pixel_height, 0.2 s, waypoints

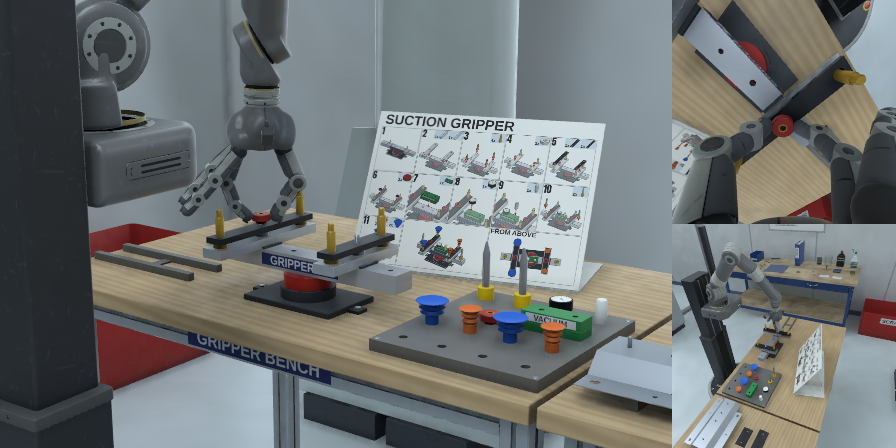R -128 415 1820, -3 100 0, -99 -3 -12, 27, tips 0 -28 175, 30 120 161, 0 23 177, -30 124 158. Base. Camera 555, 0 24 97, 100 1 0

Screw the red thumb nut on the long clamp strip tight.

R259208140500553500484t500518494i500493506m500476490r500493506 B500500500
